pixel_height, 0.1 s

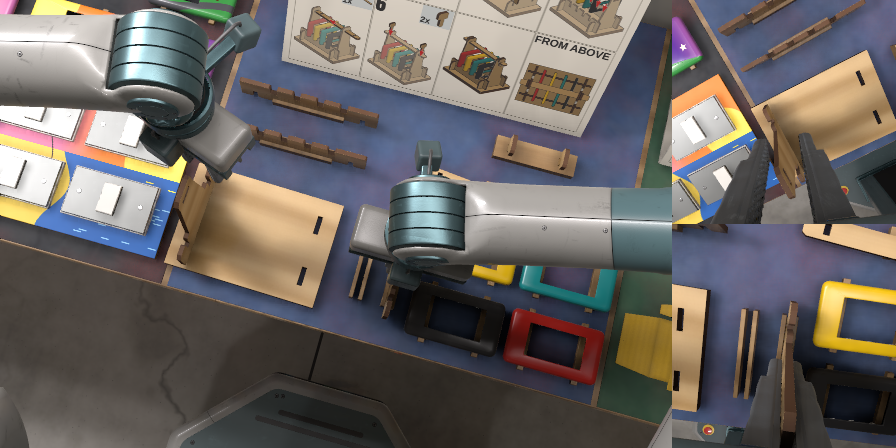R 97 947 149, 0 100 0, 96 0 -27, 6. L -130 834 250, 0 100 0, 81 0 -58, 30. Base. Camera 1001, 2 98 21, 100 -2 0

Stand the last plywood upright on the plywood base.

R400262070500500500494 L238136141500541500500 B500500500
